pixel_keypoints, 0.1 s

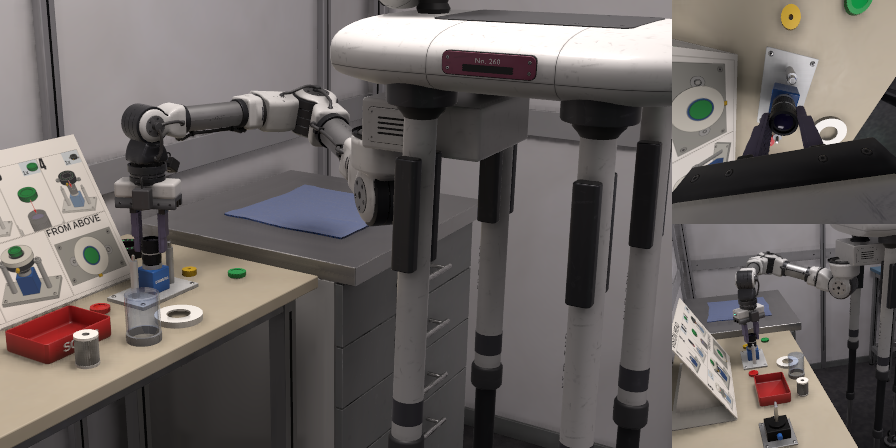R -337 38 1788, -1 96 27, 99 4 -12, 34. Base. Camera 644, 0 -96 -29

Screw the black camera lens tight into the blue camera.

R312435501307527507326533495 B500500500
